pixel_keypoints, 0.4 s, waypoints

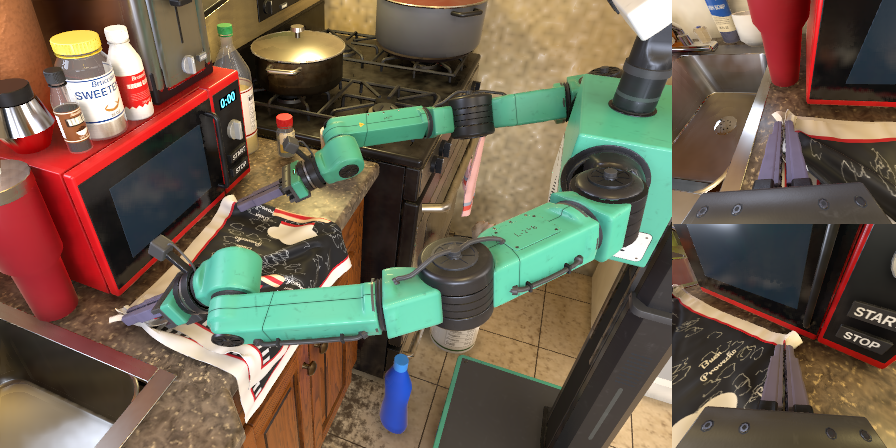R -189 -41 1005, -90 38 20, -9 -62 78, 2. L -318 143 768, -81 32 50, 23 -60 76, 4. Camera 622, 0 -78 -62

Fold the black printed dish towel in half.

R465429490413467493413459488 L353599489307617490297637485
